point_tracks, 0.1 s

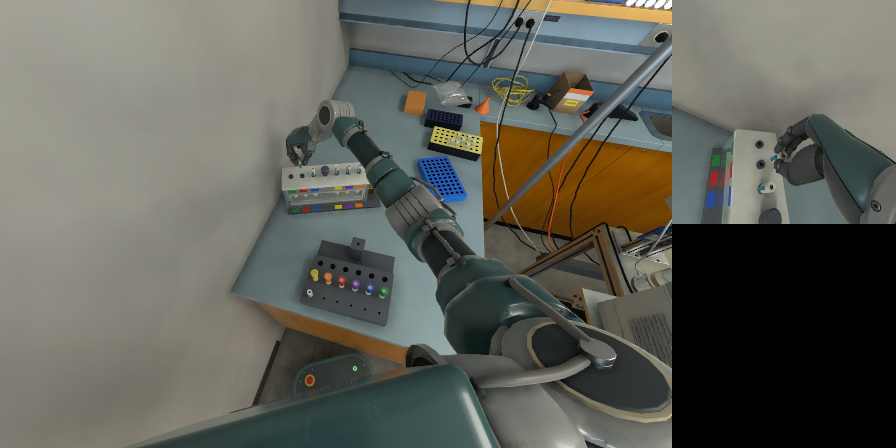R -113 -200 774, -6 49 87, -90 -41 16, 6, tips 15 37 124, 24 57 125, 6 58 125, -10 43 57, -22 42 52. Base. Head -13 58. Camera 736, 0 -53 -85
0: (296.9, 129.2, 0.670)
1: (303.2, 161.7, 0.772)
2: (296.1, 158.8, 0.776)
3: (0.015, 0.037, 0.124)
4: (0.024, 0.057, 0.125)
5: (0.006, 0.058, 0.125)
6: (-0.010, 0.043, 0.057)
7: (-0.022, 0.042, 0.052)
base: (0.000, 0.000, 0.000)
head: (-0.221, 1.012)

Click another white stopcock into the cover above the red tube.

0: (297.4, 133.7, 0.672)
1: (302.6, 165.3, 0.774)
2: (297.1, 163.0, 0.777)
3: (0.015, 0.043, 0.122)
4: (0.023, 0.056, 0.125)
5: (0.006, 0.055, 0.124)
head: (-0.222, 1.012)
